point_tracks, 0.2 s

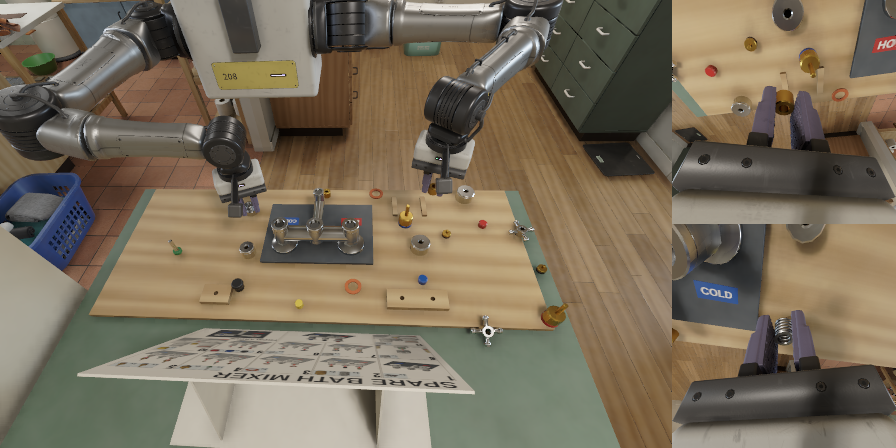R -196 -43 749, 5 62 78, -94 29 -17, 18. L 196 -79 659, 4 62 78, -92 -28 27, 19. Base. Camera 1485, -5 -62 -78
0: (232.7, 163.4, 0.655)
1: (256.2, 201.7, 0.752)
2: (239.6, 206.4, 0.746)
10: (446.9, 132.8, 0.565)
11: (423.9, 180.9, 0.664)
12: (443.4, 185.7, 0.654)
base: (0.000, 0.000, 0.000)

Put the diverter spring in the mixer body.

0: (235.4, 155.1, 0.633)
1: (258.3, 195.9, 0.730)
2: (243.2, 200.1, 0.724)
10: (447.0, 132.7, 0.565)
11: (425.2, 181.1, 0.663)
12: (442.4, 185.3, 0.654)
